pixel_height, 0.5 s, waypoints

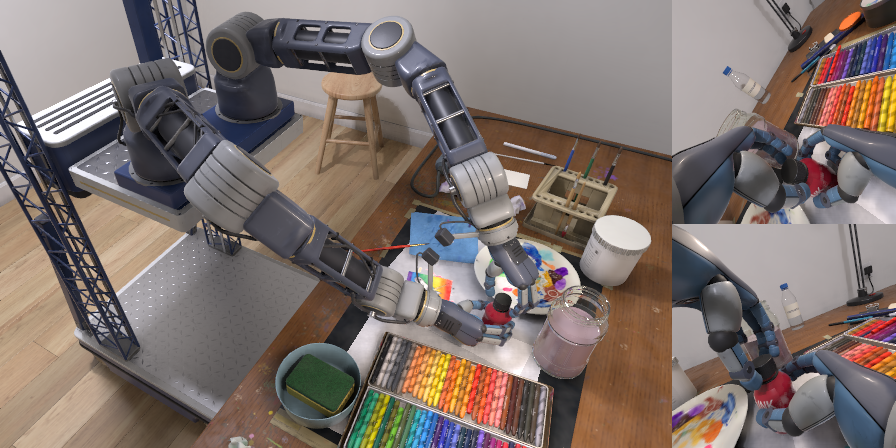R 279 696 531, 85 34 40, 43 -1 -90, 39, tips 13 13 105, 20 64 105, 6 65 105, -9 36 47. L 281 650 532, 0 100 0, -65 0 76, 37, tips 13 -14 104, 20 -65 105, 5 -64 105, -8 -34 55. Camera 734, 0 67 75, 100 1 0

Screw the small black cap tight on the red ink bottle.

R495317034500500500485t501536489i498483496m499482495r500500500 L504299085500420500501t500500500i500500500m500500500r500500500
